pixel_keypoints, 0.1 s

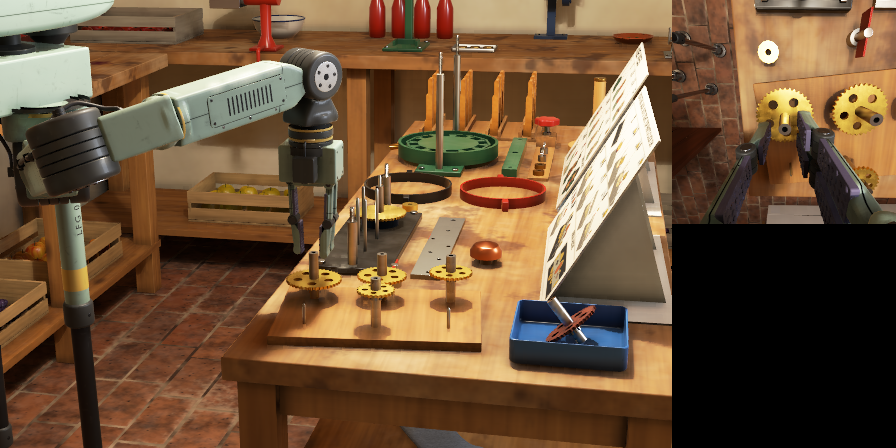R -34 25 1635, 1 96 29, 97 6 -22, 28. Base. Camera 603, -1 -96 -29

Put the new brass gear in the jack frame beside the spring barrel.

R474427504461544504492547504 B500500500
